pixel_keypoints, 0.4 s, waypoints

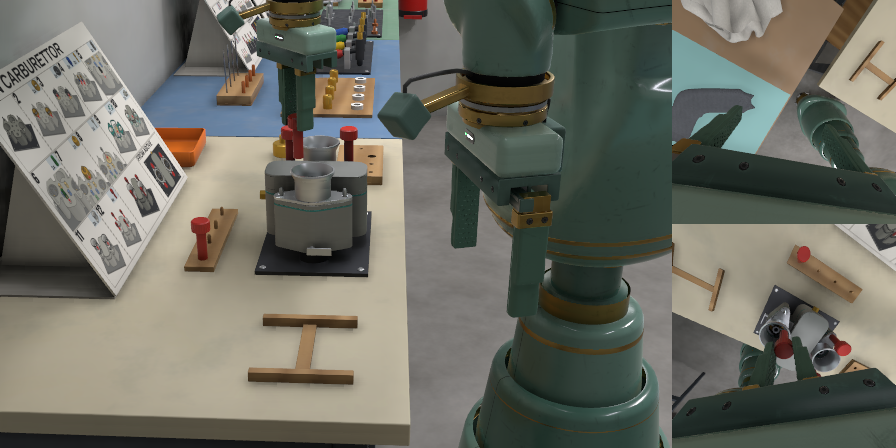R -50 -136 1129, 0 92 40, -61 -32 73, 24. L 122 31 690, 1 92 40, -22 -39 89, 110. Base. Camera 529, -1 -92 -40

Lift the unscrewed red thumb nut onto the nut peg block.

R413202514419346513415334514 L664338500
